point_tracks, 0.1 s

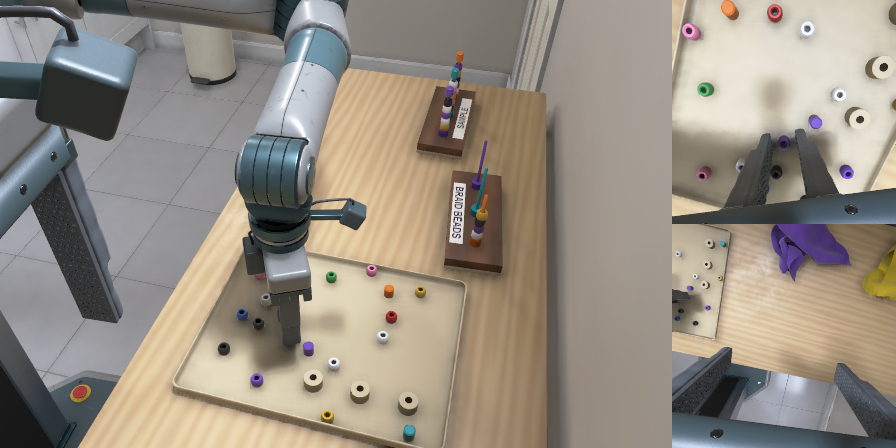R -162 96 319, 0 74 68, -18 66 -72, 128. L -63 135 794, 0 74 68, 21 66 -72, 29. Base. Camera 655, 0 -74 -68
0: (-64.4, 241.3, 0.238)
1: (100.9, 296.8, 0.373)
2: (-54.3, 545.0, 0.265)
10: (282.7, 261.5, 0.713)
11: (290.7, 337.8, 0.776)
12: (285.1, 309.1, 0.812)
base: (0.000, 0.000, 0.000)

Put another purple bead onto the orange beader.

0: (-64.6, 241.3, 0.238)
1: (100.6, 296.8, 0.373)
2: (-54.8, 545.0, 0.265)
10: (283.0, 262.7, 0.714)
11: (291.1, 338.7, 0.778)
12: (285.6, 310.1, 0.813)
